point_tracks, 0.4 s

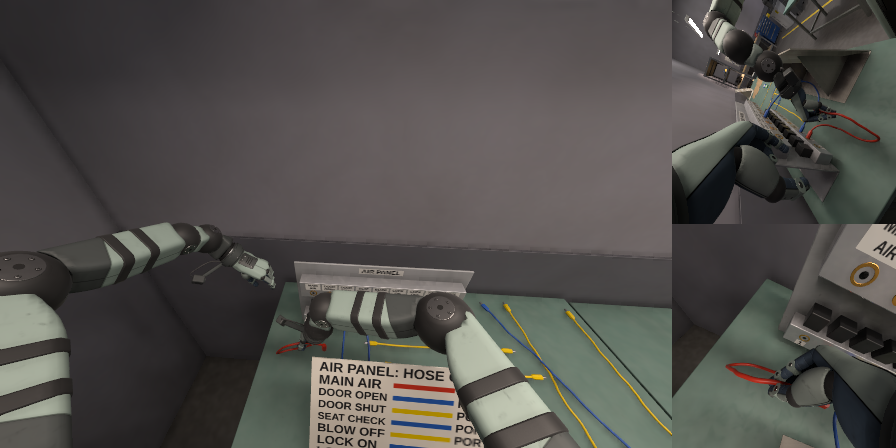R -101 357 657, -43 86 27, 25 -18 95, 0, tips 13 35 105, 20 42 106, 5 39 106, -8 35 50. L -207 175 643, 10 69 71, -97 -9 23, 26, tips 13 -13 104, 13 -66 106, 5 -37 62, -8 -34 55. Base. Camera 1598, 0 -82 -58
0: (317.5, 314.1, 0.624)
1: (299.3, 347.1, 0.648)
2: (302.0, 342.4, 0.667)
3: (0.013, 0.035, 0.105)
4: (0.020, 0.042, 0.106)
5: (0.005, 0.039, 0.106)
6: (-0.008, 0.035, 0.050)
10: (246.8, 260.0, 0.557)
11: (255.9, 282.8, 0.648)
12: (270.1, 285.2, 0.638)
13: (0.013, -0.013, 0.104)
14: (0.013, -0.066, 0.106)
15: (0.005, -0.037, 0.062)
16: (-0.008, -0.034, 0.055)
base: (0.000, 0.000, 0.000)

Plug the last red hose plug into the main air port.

0: (317.4, 314.1, 0.624)
1: (299.2, 347.1, 0.648)
2: (302.0, 342.3, 0.667)
3: (0.013, 0.042, 0.103)
4: (0.019, 0.040, 0.105)
5: (0.005, 0.035, 0.104)
6: (-0.008, 0.035, 0.049)
10: (235.6, 250.9, 0.514)
11: (249.0, 274.7, 0.609)
12: (264.7, 275.4, 0.600)
13: (0.013, -0.013, 0.105)
14: (0.013, -0.066, 0.105)
15: (0.005, -0.036, 0.062)
